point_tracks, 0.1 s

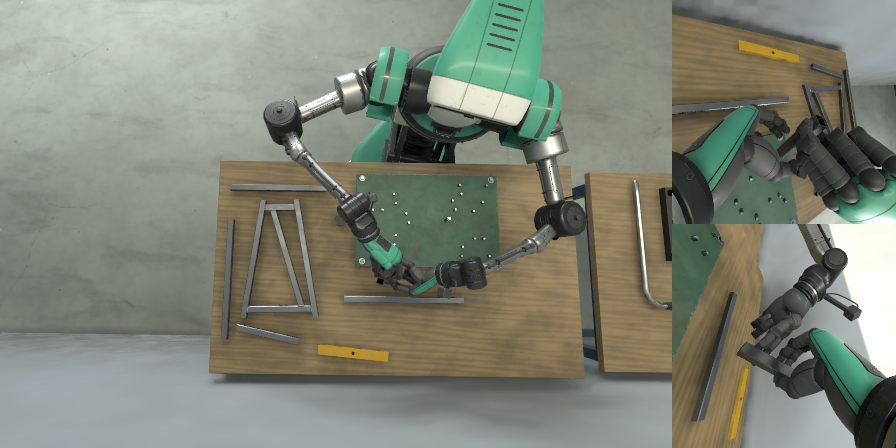R 125 137 968, -10 78 62, 92 31 -25, 14, tips 15 33 124, 23 62 125, 6 62 125, -10 43 55, -22 42 51. L 156 123 1005, -77 -44 45, 16 -83 -54, 44, tips 15 -17 124, 24 -77 126, 6 -76 125, -10 -40 66, -22 -39 60. Base. Camera 1200, 0 -12 -99
0: (390.1, 240.6, 0.894)
1: (375.6, 272.0, 0.973)
2: (387.6, 276.4, 0.964)
3: (0.015, 0.033, 0.124)
4: (0.023, 0.062, 0.125)
5: (0.006, 0.062, 0.125)
6: (-0.010, 0.043, 0.055)
7: (-0.022, 0.042, 0.051)
10: (429.5, 290.1, 0.951)
11: (393.8, 258.4, 0.988)
12: (388.3, 276.0, 1.023)
13: (0.015, -0.017, 0.124)
14: (0.024, -0.077, 0.126)
15: (0.006, -0.076, 0.125)
16: (-0.010, -0.040, 0.066)
17: (-0.022, -0.039, 0.060)
base: (0.000, 0.000, 0.000)

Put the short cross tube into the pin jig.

0: (390.2, 240.5, 0.894)
1: (378.1, 272.8, 0.971)
2: (385.4, 275.5, 0.965)
3: (0.017, 0.061, 0.112)
4: (0.022, 0.049, 0.120)
5: (0.005, 0.049, 0.119)
6: (-0.010, 0.043, 0.056)
7: (-0.021, 0.041, 0.051)
10: (426.8, 288.5, 0.955)
11: (391.3, 257.1, 0.992)
12: (385.9, 274.6, 1.027)
15: (0.007, -0.076, 0.125)
17: (-0.021, -0.039, 0.059)
